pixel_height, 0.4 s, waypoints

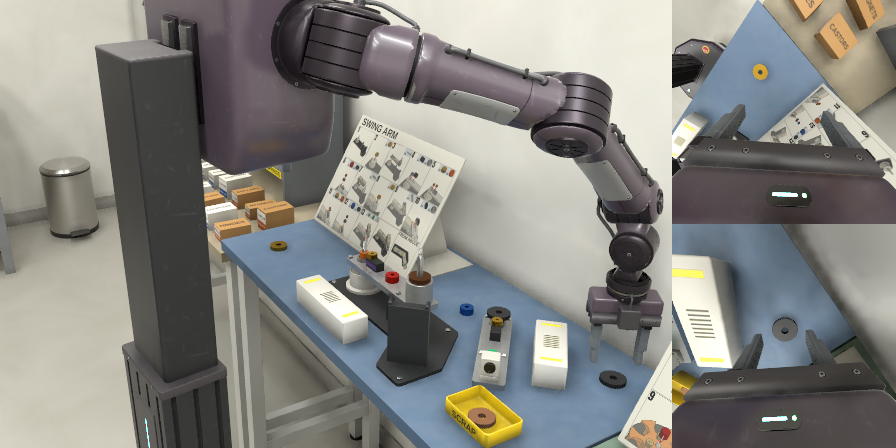R 475 719 1073, 0 100 0, 99 0 -13, 61. L -96 563 1676, 0 100 0, 36 0 93, 110. Base. Camera 772, 0 40 92, 100 1 0

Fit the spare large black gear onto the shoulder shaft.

R612374013 L297158208 B500500500
